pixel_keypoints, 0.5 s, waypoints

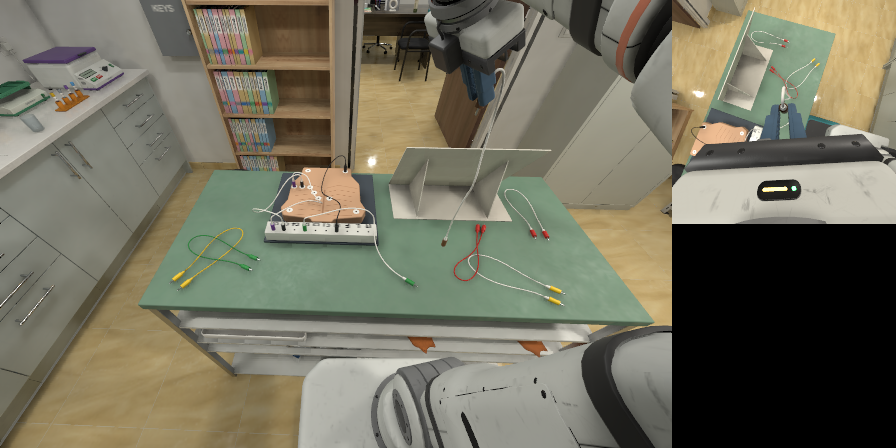R 213 -193 386, 54 39 75, 36 69 -62, 11. Base. Head 0 48. Camera 690, 0 -67 -74

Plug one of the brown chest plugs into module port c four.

R554189442581309451590317468 B500500500
